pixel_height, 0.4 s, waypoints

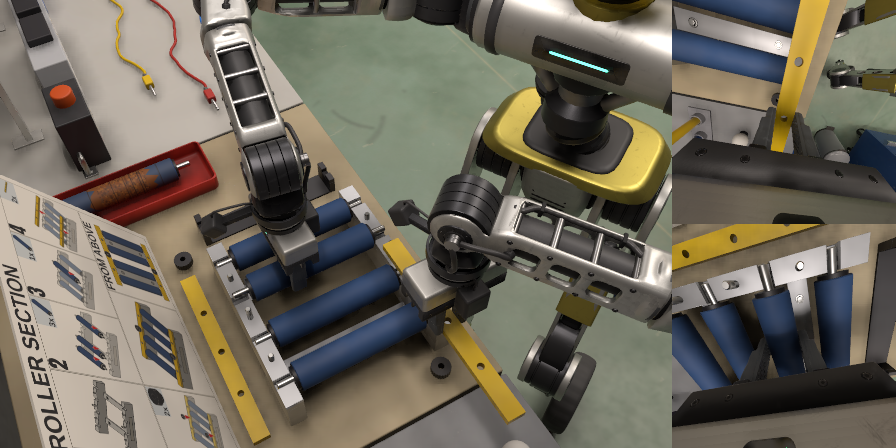R -103 769 511, 0 100 0, -46 0 89, 39. L 101 725 403, 0 100 0, 89 0 46, 24. Camera 842, -4 79 61, 100 5 0

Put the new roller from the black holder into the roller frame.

R291272064500500499490 L447317118500500500490
